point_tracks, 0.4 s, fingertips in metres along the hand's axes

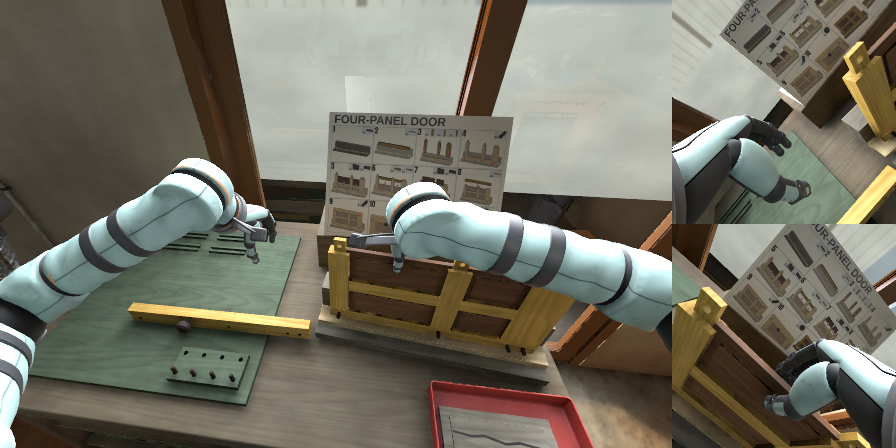R 114 67 538, -1 76 65, 25 -63 74, 17, tips 13 22 105, 21 52 106, 6 53 106. L -139 44 552, 2 78 63, -23 61 -76, 44, tips 13 -11 105, 20 -68 105, 5 -68 106. Base. Head 14 36. Camera 1459, -1 -78 -63
0: (408.7, 207.6, 0.460)
1: (396.5, 267.3, 0.524)
2: (398.3, 252.6, 0.552)
3 thumb: (0.013, 0.022, 0.105)
4 index: (0.021, 0.052, 0.106)
5 middle: (0.006, 0.053, 0.106)
10: (248.0, 192.1, 0.477)
11: (253.3, 258.3, 0.528)
12: (267.7, 235.3, 0.576)
13 thumb: (0.013, -0.011, 0.105)
14 index: (0.020, -0.068, 0.105)
15 middle: (0.005, -0.068, 0.106)
base: (0.000, 0.000, 0.000)
head: (0.248, 0.620)

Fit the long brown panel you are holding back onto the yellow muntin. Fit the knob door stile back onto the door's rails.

0: (415.5, 169.3, 0.419)
1: (400.7, 244.9, 0.473)
2: (403.7, 220.0, 0.521)
3 thumb: (0.013, 0.011, 0.105)
4 index: (0.020, 0.068, 0.105)
5 middle: (0.006, 0.068, 0.106)
10: (247.8, 192.2, 0.477)
11: (253.1, 258.4, 0.527)
12: (267.6, 235.3, 0.576)
